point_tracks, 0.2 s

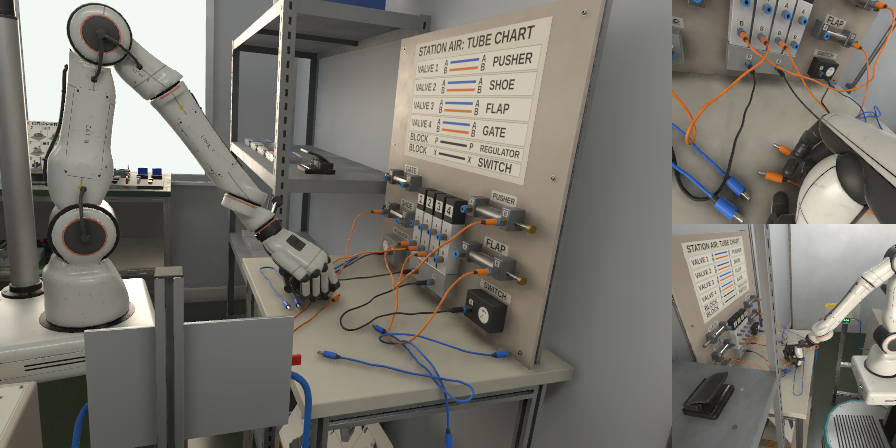R -63 181 1134, 4 88 48, 92 15 -36, 10, tips 24 44 155, 25 89 157, 9 61 106, -14 57 94, -30 55 85. Base. Camera 1311, 8 -97 -24
0: (305.7, 255.6, 1.077)
1: (303.8, 295.9, 1.139)
2: (314.8, 298.4, 1.129)
3: (0.024, 0.044, 0.155)
4: (0.025, 0.089, 0.157)
5: (0.009, 0.061, 0.106)
6: (-0.014, 0.057, 0.094)
7: (-0.030, 0.055, 0.085)
base: (0.000, 0.000, 0.000)

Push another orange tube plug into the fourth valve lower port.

0: (305.8, 255.2, 1.077)
1: (303.9, 295.6, 1.139)
2: (314.8, 298.1, 1.129)
7: (-0.030, 0.055, 0.084)
